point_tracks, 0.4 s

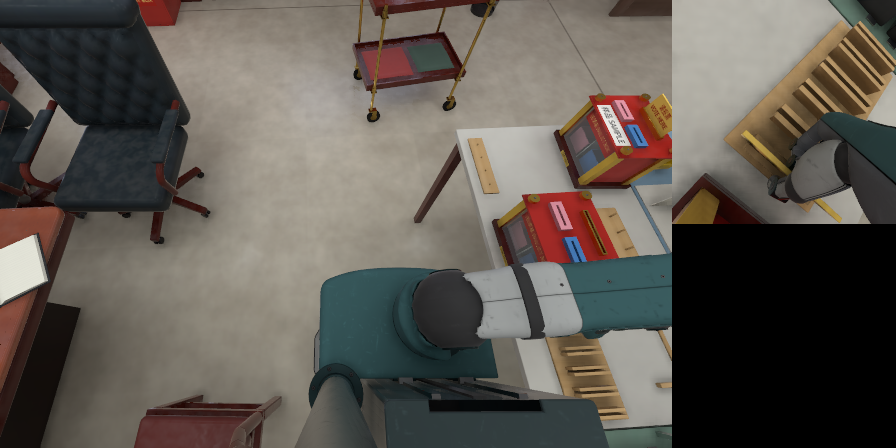R 683 251 848, -3 -22 97, 5 97 22, 0, tips 15 42 123, 21 38 67, 4 40 64. Base. Head 0 66. Camera 1716, 0 -41 -91
0: (607.9, 333.4, 0.731)
1: (569.7, 305.8, 0.846)
2: (568.8, 312.1, 0.850)
3: (0.015, 0.042, 0.123)
4: (0.021, 0.038, 0.067)
5: (0.004, 0.040, 0.064)
base: (0.000, 0.000, 0.000)
head: (-0.001, 1.151)

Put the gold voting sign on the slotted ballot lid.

0: (620.5, 333.1, 0.700)
1: (579.0, 304.6, 0.815)
2: (578.0, 311.0, 0.819)
3: (0.016, 0.064, 0.113)
4: (0.020, 0.039, 0.066)
5: (0.004, 0.038, 0.064)
